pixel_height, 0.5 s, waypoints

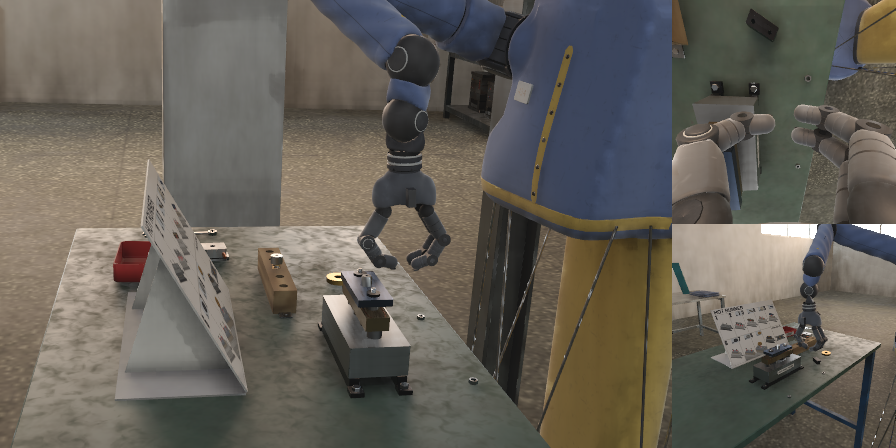R 145 482 1377, 7 100 1, 98 -7 20, 21, tips 0 -22 158, 15 21 160, -15 21 160. Base. Camera 604, 2 29 96, 100 -5 0

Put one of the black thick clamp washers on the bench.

R363258157500500500501t500500500i500500500m500500500 B500500500
